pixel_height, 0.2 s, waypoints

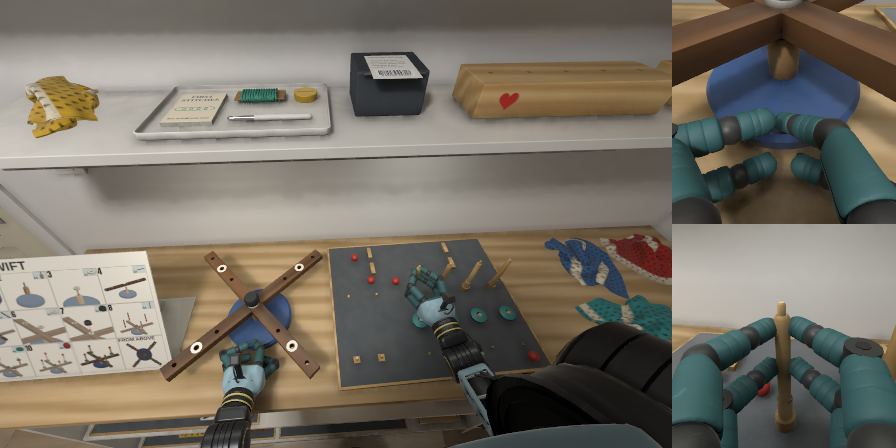R 215 619 413, -24 0 97, 97 0 24, 5, tips 18 -12 130, 19 10 131, -19 10 131, -19 -11 130. L -200 692 262, -6 40 91, 100 1 6, 0, tips 2 0 132, 19 -13 105, -19 -13 106, -19 13 105. Base. Head -24 46. Camera 724, 0 72 70, 100 0 0

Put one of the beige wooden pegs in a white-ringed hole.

R418271119500499500495t500518491i500472482m500471482r500529482 L253344030499500500501t497504498i500500500m500500500r500500500 B500500500
